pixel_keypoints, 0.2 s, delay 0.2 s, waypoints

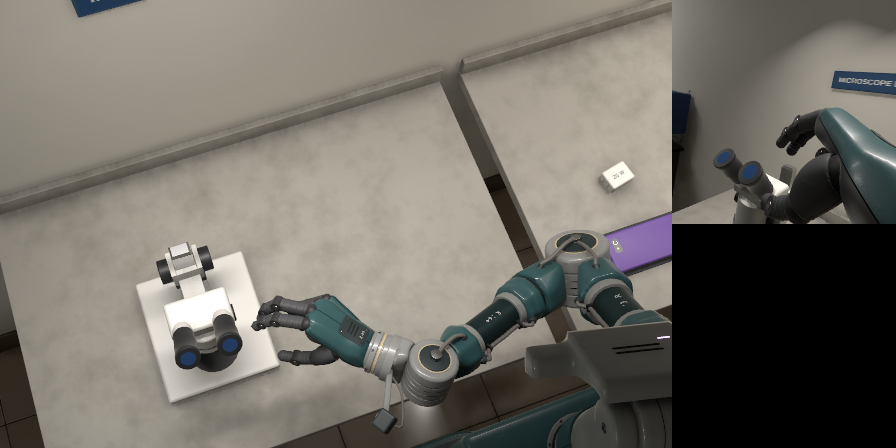R -86 161 1268, -83 15 53, -44 -77 -47, 53, tips 15 13 125, 24 81 126, 6 80 125, -10 40 66, -21 39 60. Base. Camera 2373, 3 -35 -94

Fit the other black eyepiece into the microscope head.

R537660480475698481451643481t500500500i500500500m500500500r500500500l500500500 B500500500
